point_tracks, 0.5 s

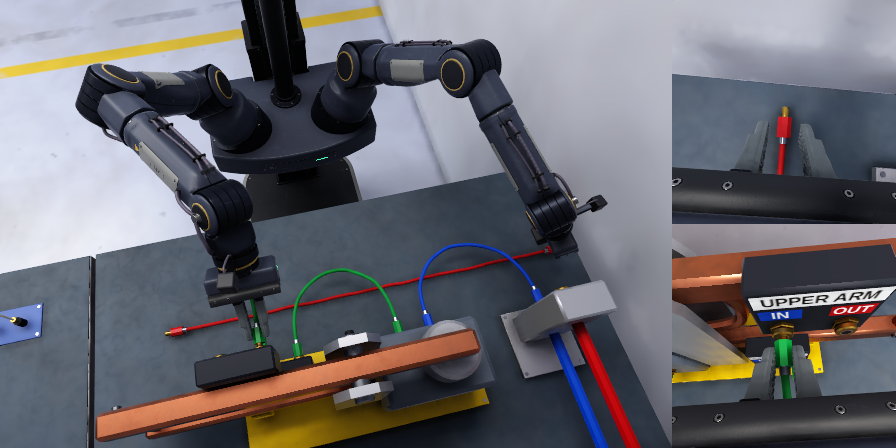R -132 177 738, 15 90 40, -97 21 -9, 16. L 509 37 1012, 48 27 83, 22 88 -41, 30. Base. Camera 1005, -1 -42 -91
0: (238.6, 266.8, 0.690)
1: (266.7, 326.4, 0.739)
2: (245.1, 331.3, 0.736)
10: (553.6, 225.4, 0.912)
11: (562.1, 249.3, 1.002)
12: (552.6, 229.6, 1.023)
base: (0.000, 0.000, 0.000)

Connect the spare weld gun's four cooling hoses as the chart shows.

0: (239.6, 275.1, 0.687)
1: (263.1, 336.4, 0.733)
2: (250.9, 339.2, 0.732)
10: (553.2, 225.4, 0.913)
11: (561.7, 249.3, 1.002)
12: (552.2, 229.5, 1.023)
